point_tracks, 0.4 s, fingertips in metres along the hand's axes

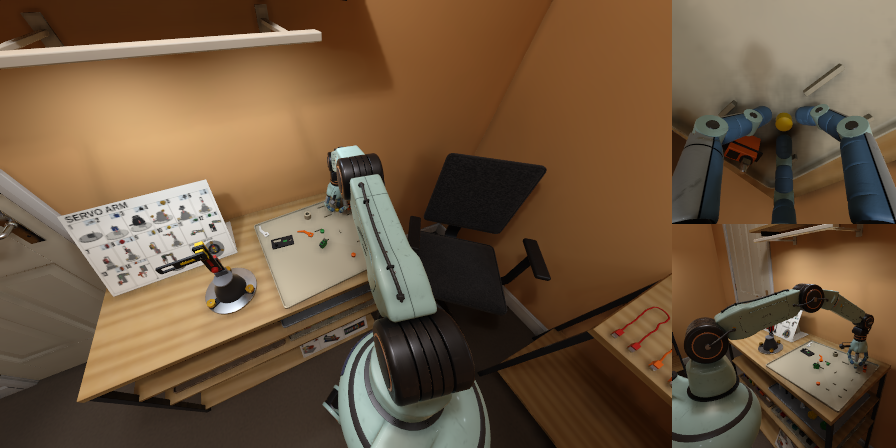R 5 -75 1050, 0 67 75, -74 -50 44, 29, tips 0 -23 147, 19 11 146, -19 11 147. Base. Head -48 48. Camera 1553, 0 -67 -74
0: (336.3, 186.9, 0.961)
1: (340.0, 209.4, 1.039)
2: (332.3, 204.6, 1.061)
3 thumb: (0.000, -0.023, 0.147)
4 index: (0.019, 0.011, 0.146)
5 middle: (-0.019, 0.011, 0.147)
base: (0.000, 0.000, 0.000)
head: (-0.839, 0.839)

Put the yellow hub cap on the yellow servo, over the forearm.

0: (336.3, 187.3, 0.962)
1: (340.0, 209.8, 1.041)
2: (332.2, 204.9, 1.063)
5 middle: (-0.020, 0.011, 0.147)
